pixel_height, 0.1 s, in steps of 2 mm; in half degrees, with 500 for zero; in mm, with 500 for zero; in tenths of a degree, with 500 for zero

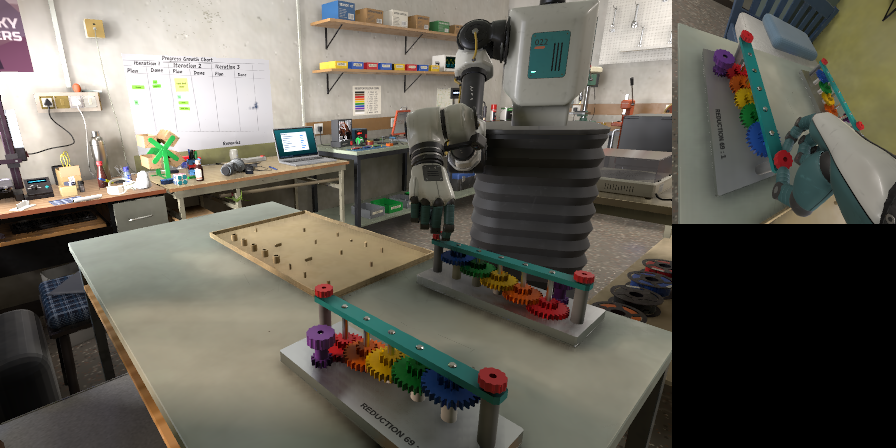R 183 254 709, -1 100 0, -4 -1 -100, 9, tips 15 31 107, 20 65 109, 6 44 71, -10 41 63, -21 40 57. Base. Camera 1160, -1 30 95, 100 3 0

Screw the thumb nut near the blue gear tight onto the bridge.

R437238453500500500491t504501498i498496498m500500500r500500500l500500500 B500500500
